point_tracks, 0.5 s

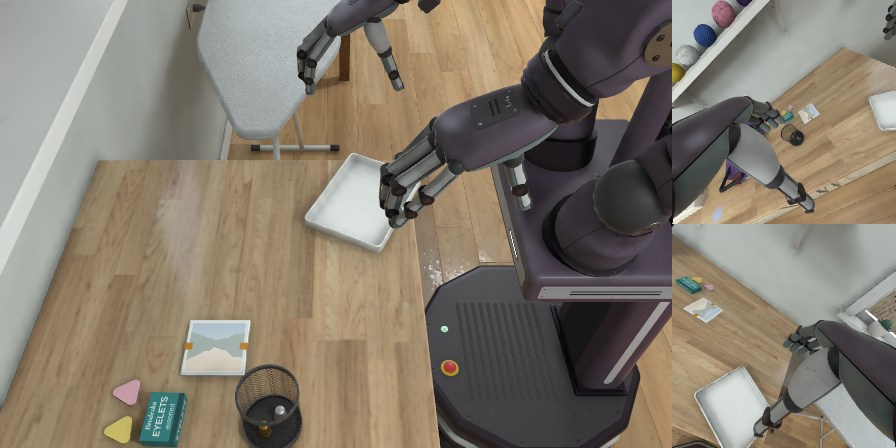R 28 -213 915, 0 71 71, -100 1 0, 114, tips 15 -24 137, 21 109 141, 4 109 141, -13 110 136, -28 111 118. L 130 -24 625, 0 66 75, 100 0 0, 114, tips 15 24 137, 21 -109 141, 4 -109 141, -13 -110 136, -28 -111 118. Camera 811, 0 -66 -75
0: (355.1, 7.9, 0.830)
1: (397.5, 83.2, 0.915)
2: (309.6, 83.8, 0.915)
3: (0.015, -0.024, 0.137)
4: (0.021, 0.109, 0.141)
5: (0.004, 0.109, 0.141)
6: (-0.013, 0.110, 0.136)
7: (-0.028, 0.111, 0.118)
10: (479.8, 106.9, 0.535)
11: (523.7, 199.9, 0.625)
12: (395.0, 200.0, 0.625)
13: (0.015, 0.024, 0.137)
14: (0.021, -0.109, 0.141)
15: (0.004, -0.109, 0.141)
16: (-0.013, -0.110, 0.136)
17: (-0.028, -0.111, 0.118)

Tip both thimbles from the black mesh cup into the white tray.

0: (318.1, 74.4, 0.828)
1: (366.7, 155.5, 0.880)
2: (275.3, 158.1, 0.879)
10: (479.5, 107.4, 0.535)
11: (523.4, 200.4, 0.625)
12: (394.7, 200.5, 0.625)
